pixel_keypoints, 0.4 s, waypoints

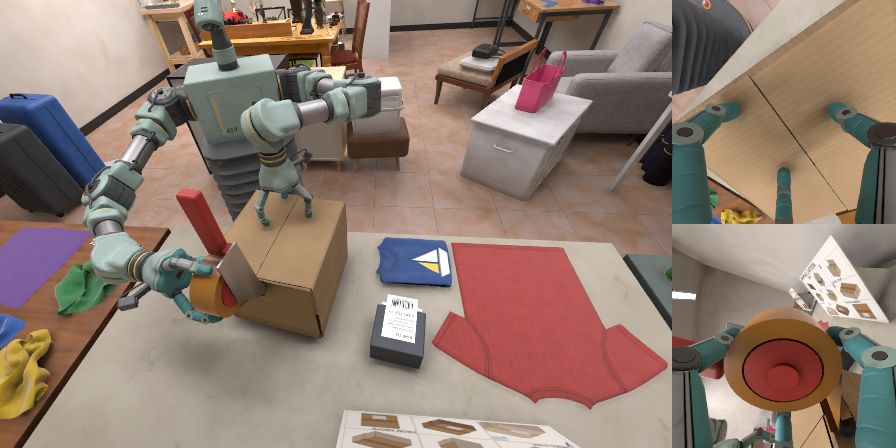R -207 107 538, 96 15 -24, 13 54 84, 99, tips 0 -59 146, 51 28 147, -49 28 146. L -129 -38 775, 6 70 71, 95 18 -26, 106, tips 0 61 146, 53 -30 146, -53 -31 146. Base. Camera 1561, -7 -70 -71

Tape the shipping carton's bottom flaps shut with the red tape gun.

R332565498372566510399597490t502532496i458482490m526468491 L441423507474486505428473508t500502500i501499500m500499500 B500500500
